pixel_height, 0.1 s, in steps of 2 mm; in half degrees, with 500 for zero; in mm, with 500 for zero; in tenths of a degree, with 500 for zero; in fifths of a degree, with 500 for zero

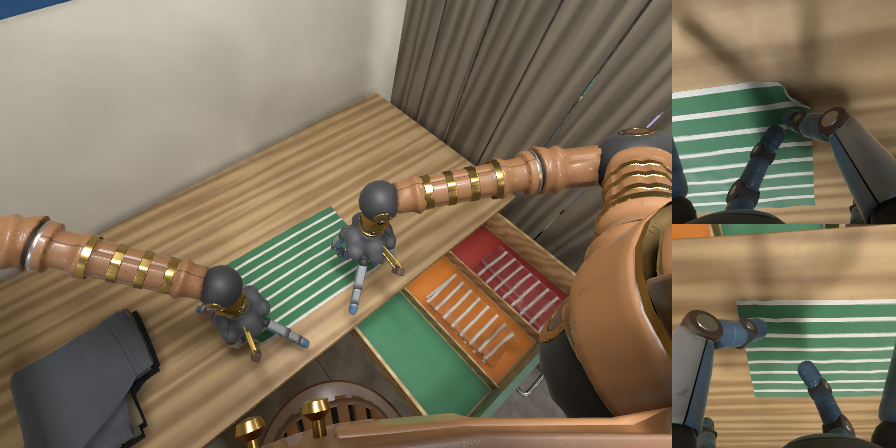R 67 795 404, -6 100 8, -98 -7 18, 54, tips 0 -37 179, 146 0 158, 0 37 179, -146 0 157. L -217 867 238, 0 100 1, -29 1 -96, 5, tips 0 12 179, 146 0 157, 0 -12 179, -145 0 158. Base. Head -15 57. Camera 1737, 0 84 54, 100 0 0

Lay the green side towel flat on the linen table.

R357259472498491498499t500500500i499500501m500500500r500500500 L253329425499501499501t500500500i500500501m500499500r499500499 B500500500
